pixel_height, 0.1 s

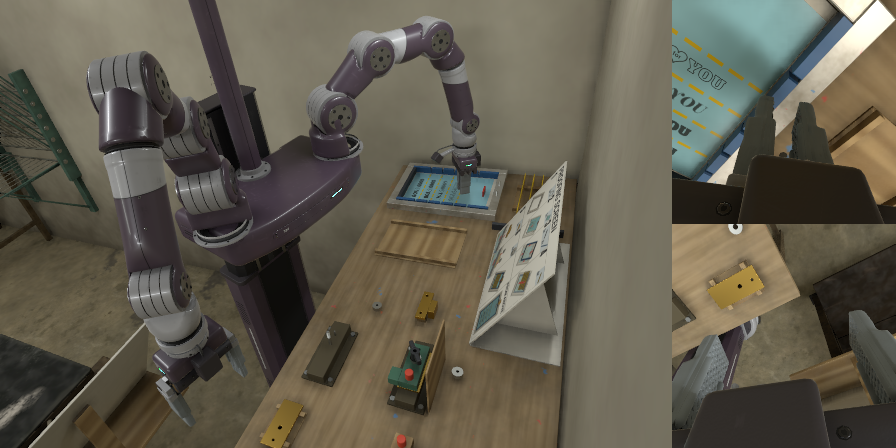R -290 607 428, 0 100 0, -66 0 -75, 94. L 274 814 1218, -1 100 0, 8 0 -100, 17. Base. Camera 904, -9 59 80, 99 15 0

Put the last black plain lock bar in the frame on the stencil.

R213390297 L471189092499517500500 B500500500
